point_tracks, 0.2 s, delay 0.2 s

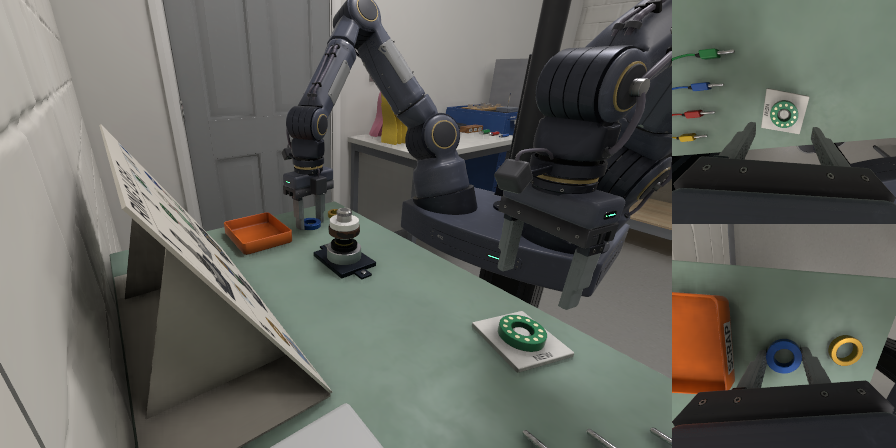R -61 -8 822, 0 91 41, 74 -28 62, 49. L 249 67 433, 1 91 41, -39 -38 84, 79. Base. Camera 1223, 0 -91 -41
0: (307.6, 170.2, 0.772)
1: (297.5, 223.6, 0.800)
2: (320.2, 215.7, 0.843)
10: (559.7, 184.7, 0.384)
11: (503.3, 258.4, 0.475)
12: (573.1, 299.0, 0.392)
base: (0.000, 0.000, 0.000)

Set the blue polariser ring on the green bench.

0: (307.7, 170.3, 0.773)
1: (294.4, 224.8, 0.795)
2: (323.0, 214.9, 0.849)
10: (560.0, 184.8, 0.384)
11: (503.5, 258.4, 0.475)
12: (573.4, 299.0, 0.392)
